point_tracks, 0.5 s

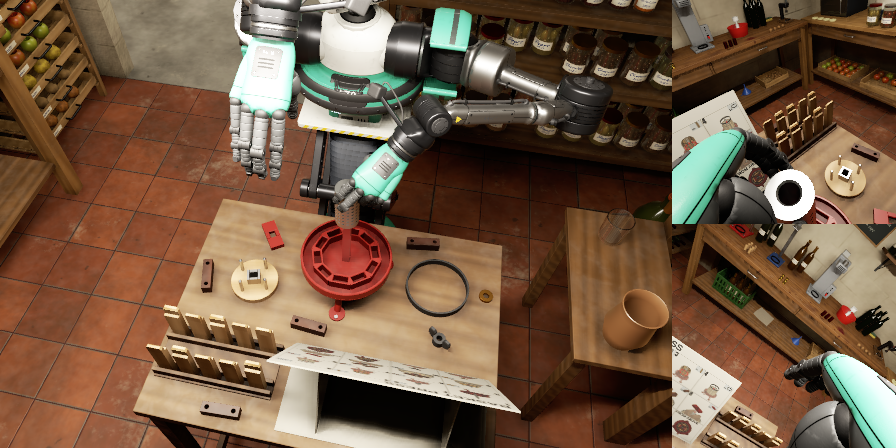R -75 -116 762, 0 58 81, -21 79 -57, 96, tips 15 -12 123, 21 106 124, 4 106 125, -13 107 122, -28 104 102. L 24 -62 1065, -39 34 86, 53 -68 51, 43, tips 15 -16 124, 23 -74 126, 6 -74 126, -10 -43 56, -22 -42 51. Base. Camera 1146, 0 -59 -81
0: (272.8, 69.3, 0.664)
1: (291.4, 111.2, 0.795)
2: (269.2, 170.2, 0.728)
3: (0.015, -0.012, 0.123)
4: (0.021, 0.106, 0.124)
5: (0.004, 0.106, 0.125)
6: (-0.013, 0.107, 0.122)
7: (-0.028, 0.104, 0.102)
10: (375.6, 164.7, 0.963)
11: (355.8, 180.8, 1.081)
12: (339.0, 201.7, 1.049)
13: (0.015, -0.016, 0.124)
14: (0.023, -0.074, 0.126)
15: (0.006, -0.074, 0.126)
16: (-0.010, -0.043, 0.056)
17: (-0.022, -0.042, 0.051)
base: (0.000, 0.000, 0.000)

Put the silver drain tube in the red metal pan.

0: (273.0, 69.2, 0.664)
1: (291.5, 111.1, 0.795)
2: (269.3, 170.1, 0.729)
10: (373.8, 189.2, 1.018)
11: (353.2, 204.4, 1.133)
12: (341.1, 220.0, 1.108)
13: (0.017, -0.035, 0.121)
14: (0.022, -0.066, 0.124)
15: (0.006, -0.065, 0.123)
16: (-0.010, -0.042, 0.056)
17: (-0.021, -0.041, 0.051)
